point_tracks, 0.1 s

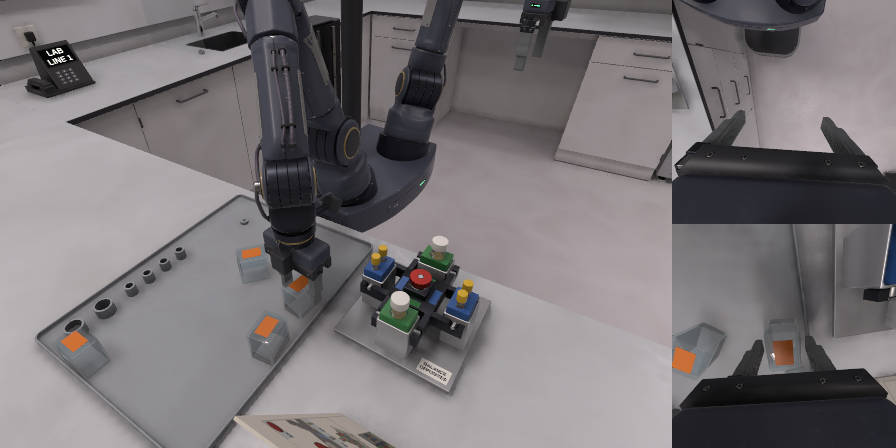R -63 116 698, 2 78 62, 78 38 -50, 59. L 417 -359 834, 2 78 62, 63 -50 60, 110. Base. Camera 1471, -2 -78 -62
0: (294.3, 236.8, 0.624)
1: (284.5, 277.6, 0.718)
2: (316.7, 297.9, 0.678)
10: (546.0, -7.8, 0.760)
11: (537.8, 49.7, 0.873)
12: (518.2, 64.0, 0.795)
base: (0.000, 0.000, 0.000)

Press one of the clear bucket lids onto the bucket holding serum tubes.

0: (293.5, 236.6, 0.624)
1: (292.0, 282.3, 0.708)
2: (307.9, 292.3, 0.688)
